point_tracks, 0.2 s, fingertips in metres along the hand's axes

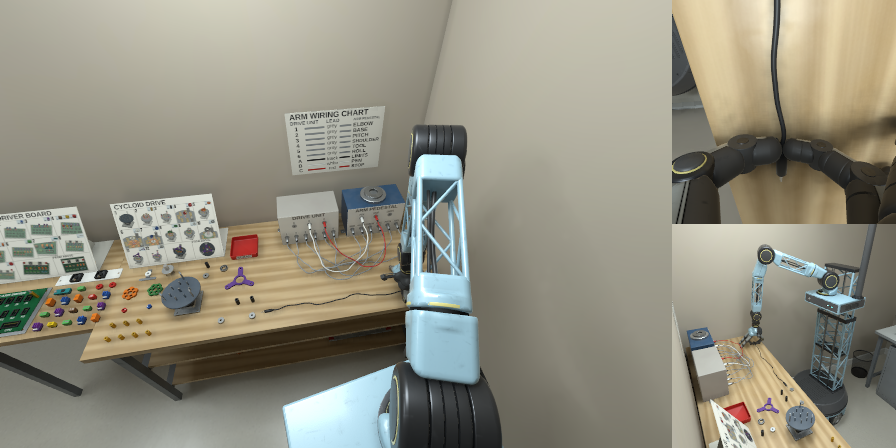R 287 288 1220, 8 66 75, -5 -74 67, 0, tips 0 -15 157, 30 118 162, 0 9 160, -30 119 162. Base. Camera 1075, 0 -70 -71
0: (405.0, 275.6, 1.130)
1: (402.6, 292.4, 1.213)
2: (401.6, 288.1, 1.227)
3 thumb: (0.000, -0.015, 0.157)
4 index: (0.030, 0.118, 0.162)
5 middle: (0.000, 0.009, 0.160)
6 ring: (-0.030, 0.119, 0.162)
base: (0.000, 0.000, 0.000)

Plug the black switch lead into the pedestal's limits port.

0: (405.0, 275.5, 1.130)
1: (402.6, 292.3, 1.213)
2: (401.6, 288.0, 1.227)
3 thumb: (0.000, -0.012, 0.156)
5 middle: (0.000, 0.005, 0.157)
6 ring: (-0.030, 0.119, 0.161)
